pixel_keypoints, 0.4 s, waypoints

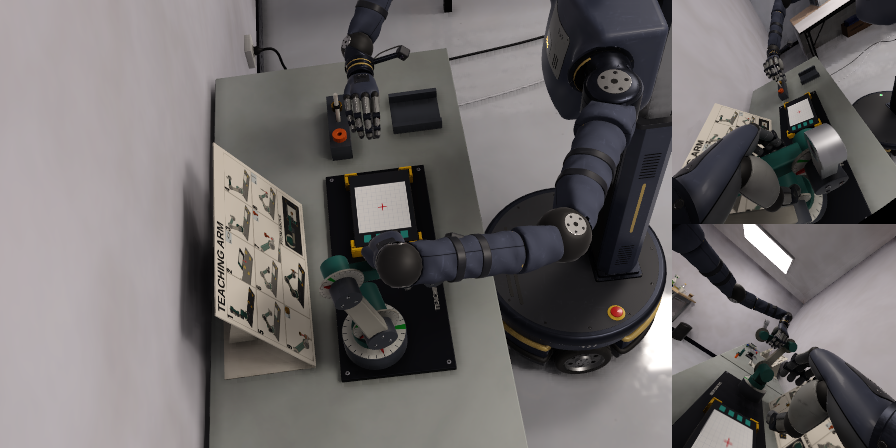R 83 -199 1880, 13 99 8, -5 9 -99, 52, tips 15 13 124, 21 80 126, 4 80 125, -12 81 122, -28 82 109. L 119 86 1594, 20 54 82, 32 75 -57, 45, tips 15 -16 124, 21 -76 126, 4 -76 125, -12 -77 122, -27 -77 109. Base. Camera 1625, -12 -57 -81

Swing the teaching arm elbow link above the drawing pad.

R530279500537362502537361498t501500500i501501499m500500500r500500500l500500500 L553513502569579506557548500t500494500i500510500m500508500r500508500l500509500
